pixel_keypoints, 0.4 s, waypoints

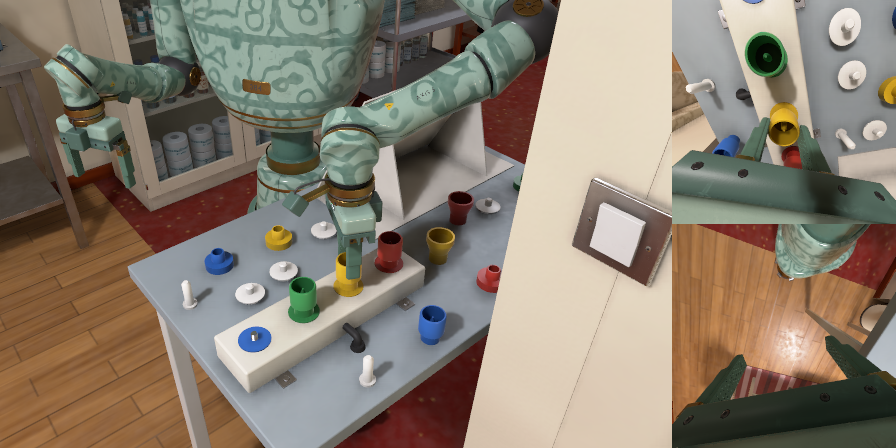R -450 -95 1125, 1 80 60, 94 20 -28, 110. L 20 57 891, 0 80 59, -24 -58 78, 39. Base. Camera 675, -1 -80 -60

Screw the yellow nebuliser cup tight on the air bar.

R253342500 L513458500507532507518578493 B500500500
